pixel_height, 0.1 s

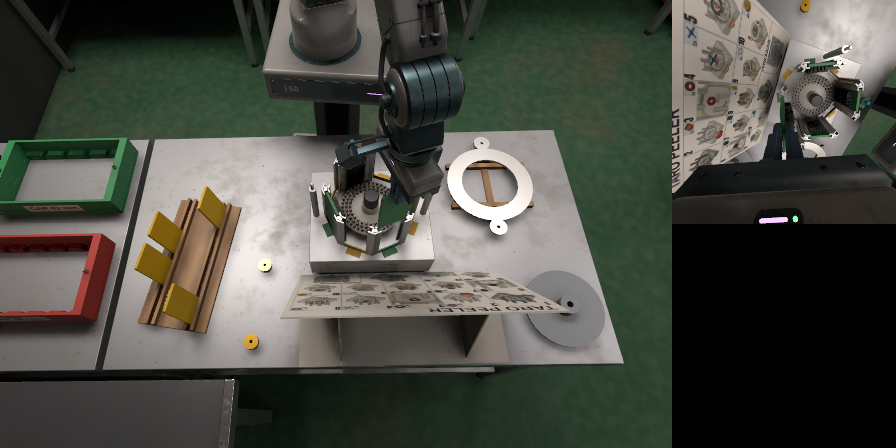R 86 557 318, 0 100 0, -39 0 92, 5. Base. Camera 848, -2 90 43, 100 3 0

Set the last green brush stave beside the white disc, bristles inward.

R398193289500500500495 B500500500
